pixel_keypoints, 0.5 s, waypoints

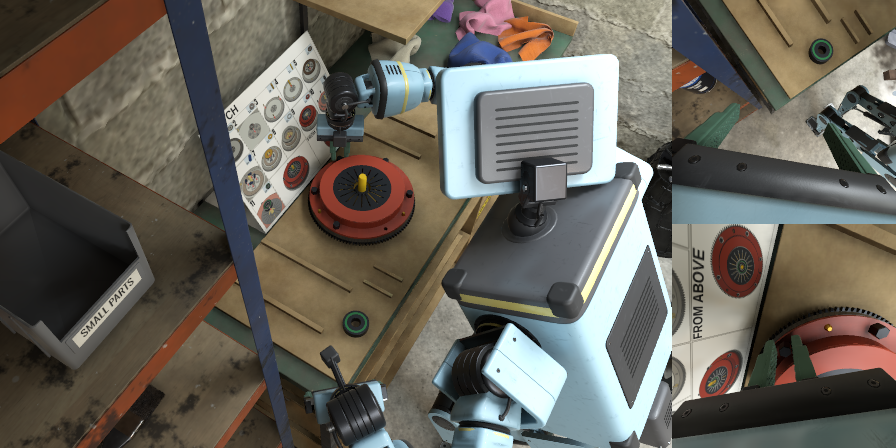R 10 -175 1541, 0 57 82, 100 2 -1, 21. L 11 305 1107, -9 11 99, 98 -16 11, 110. Base. Camera 1237, 0 -57 -82

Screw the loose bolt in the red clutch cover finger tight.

R501346500495401495508391504 L512766500
